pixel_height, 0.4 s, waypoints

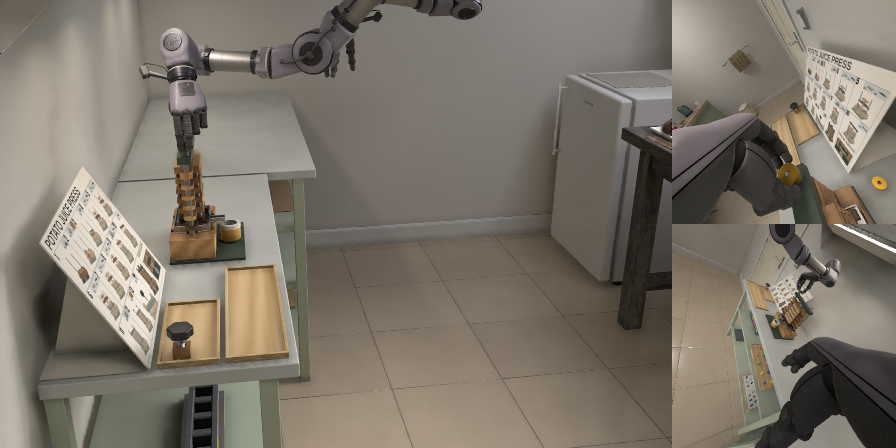R 9 429 2285, 0 100 0, -60 0 -80, 96, tips 15 -10 124, 26 103 125, 5 104 125, -11 40 66, -27 37 59. L -349 470 1656, 0 100 0, -27 0 96, 29, tips 15 -21 124, 22 -64 125, 5 -65 125, -11 -40 66, -27 -38 59. Base. Camera 757, -1 37 93, 100 2 0

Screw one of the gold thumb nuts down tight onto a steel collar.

R340069328t500500500i500500500m500500500r500500500l500500500 L182143288500504499477t503468490i499514494m500513495r500500496l500500497
